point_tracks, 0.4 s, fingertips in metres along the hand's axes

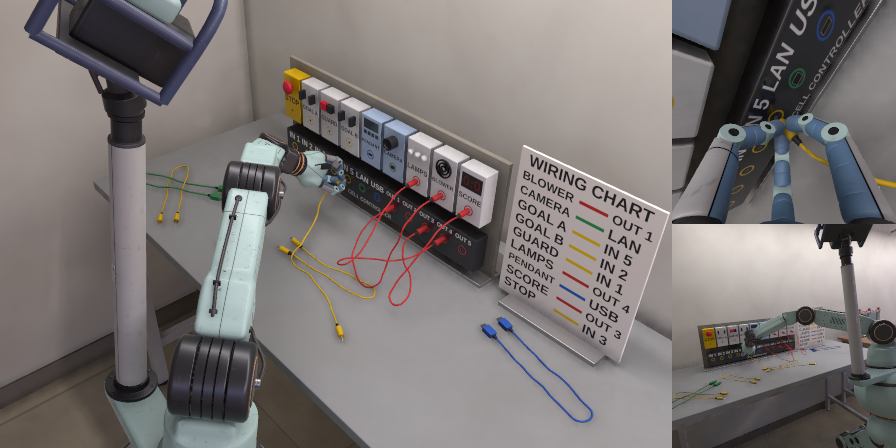R 8 -112 1789, 65 21 73, -48 86 19, 5, tips 0 -8 143, 12 4 145, -11 3 145. Base. Camera 1044, -1 -81 -59
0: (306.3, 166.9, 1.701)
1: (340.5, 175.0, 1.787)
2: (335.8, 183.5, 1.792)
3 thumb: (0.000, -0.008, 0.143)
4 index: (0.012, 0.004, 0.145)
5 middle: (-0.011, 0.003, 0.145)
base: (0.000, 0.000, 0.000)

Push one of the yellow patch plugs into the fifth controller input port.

0: (308.1, 166.1, 1.705)
1: (341.7, 175.1, 1.791)
2: (338.0, 181.8, 1.795)
3 thumb: (0.000, -0.006, 0.142)
4 index: (0.002, 0.001, 0.140)
5 middle: (-0.001, 0.000, 0.140)
